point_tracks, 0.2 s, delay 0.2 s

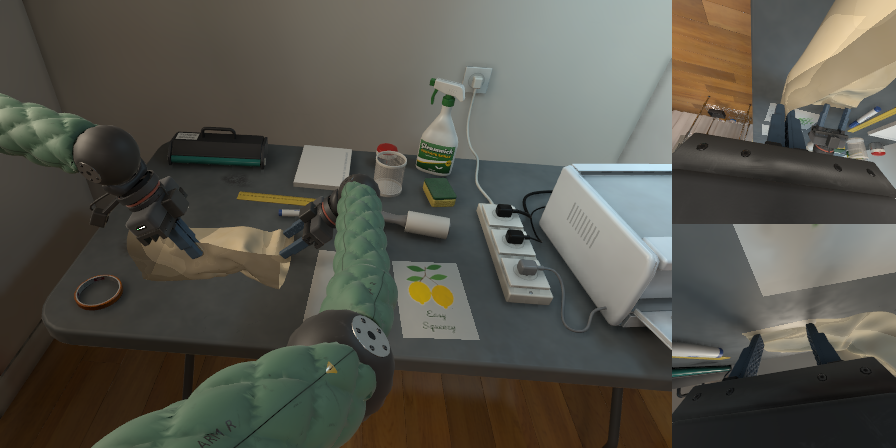R -110 42 1003, -76 49 42, -3 63 -78, 60. L -246 44 768, 43 70 57, 3 -64 77, 2. Camera 685, 6 -78 -63
0: (326.4, 215.2, 0.952)
1: (288.8, 230.4, 1.034)
2: (284.9, 253.6, 0.972)
10: (147.3, 198.1, 0.700)
11: (195.5, 244.1, 0.776)
12: (192.1, 252.6, 0.760)

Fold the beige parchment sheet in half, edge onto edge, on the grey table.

0: (326.1, 216.3, 0.954)
1: (288.7, 231.5, 1.036)
2: (284.8, 254.8, 0.974)
10: (150.7, 189.1, 0.711)
11: (196.4, 238.9, 0.781)
12: (193.2, 245.9, 0.765)
